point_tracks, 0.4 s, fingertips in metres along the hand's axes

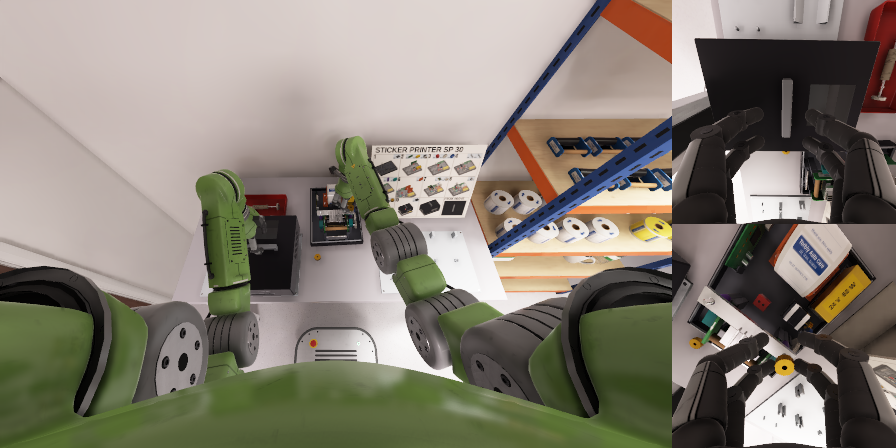R 43 -76 850, 0 50 87, 70 -62 36, 31, tips 18 -24 147, 18 23 147, -18 18 148, -18 -17 148. L -252 50 709, 0 50 87, 0 -87 50, 46, tips 18 31 147, 18 -31 147, -18 -31 146, -18 31 147. Base. Head 0 60. Camera 827, 0 -50 -87
0: (347.9, 182.0, 0.746)
1: (341.6, 206.9, 0.841)
2: (350.8, 199.0, 0.859)
3 thumb: (0.018, -0.024, 0.147)
4 index: (0.018, 0.023, 0.147)
5 middle: (-0.018, 0.018, 0.148)
6 ring: (-0.018, -0.017, 0.148)
10: (241.7, 219.7, 0.604)
11: (257.2, 229.7, 0.725)
12: (253.6, 248.6, 0.692)
13 thumb: (0.018, 0.031, 0.147)
14 index: (0.018, -0.031, 0.147)
15 middle: (-0.018, -0.031, 0.146)
16 ring: (-0.018, 0.031, 0.147)
base: (0.000, 0.000, 0.000)
head: (0.002, 1.048)

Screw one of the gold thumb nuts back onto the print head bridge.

0: (347.7, 182.6, 0.749)
1: (341.4, 207.3, 0.844)
2: (350.6, 199.4, 0.862)
4 index: (0.018, 0.024, 0.146)
5 middle: (-0.018, 0.003, 0.143)
6 ring: (-0.018, -0.003, 0.143)
10: (241.8, 219.6, 0.604)
11: (257.2, 229.7, 0.725)
12: (253.6, 248.6, 0.692)
13 thumb: (0.018, 0.030, 0.147)
14 index: (0.018, -0.031, 0.146)
15 middle: (-0.018, -0.032, 0.146)
16 ring: (-0.018, 0.032, 0.147)
